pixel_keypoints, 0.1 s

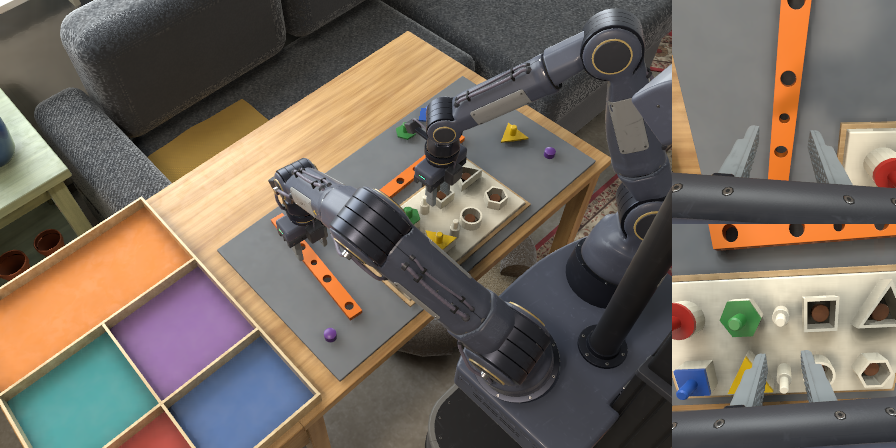R 221 -64 1411, 7 58 81, 73 -59 36, 34. L -53 50 1394, 8 58 81, 82 -50 28, 50. Base. Camera 1233, -7 -58 -81

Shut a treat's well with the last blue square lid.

R602374521591441519607419520 L468483500
